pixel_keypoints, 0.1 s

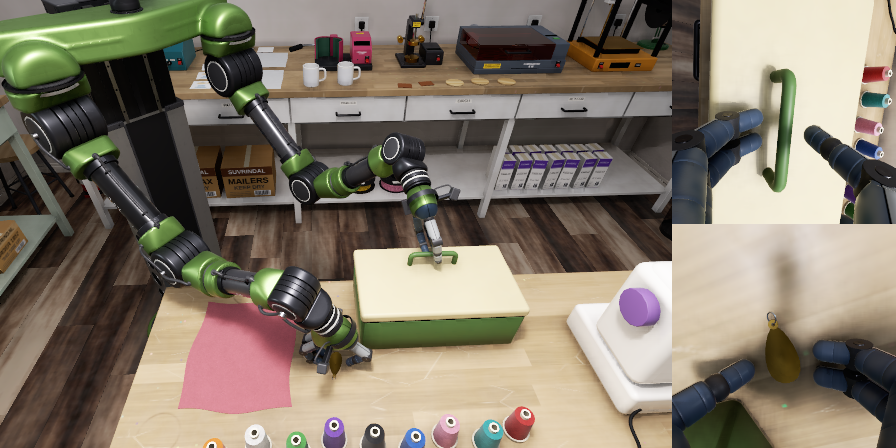R -2 292 849, 1 72 70, -98 -13 15, 44, tips 0 -31 130, 12 30 131, -12 30 131. L 215 62 880, 28 93 25, 5 25 -97, 35, tips 0 26 145, 12 -26 147, -12 -26 147. Camera 775, 0 -76 -65

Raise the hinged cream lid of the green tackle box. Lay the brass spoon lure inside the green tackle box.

R498660501511707502485700501t500500500i500500500m500500500 L584466501600548505594537497t500497499i500503499m500503499
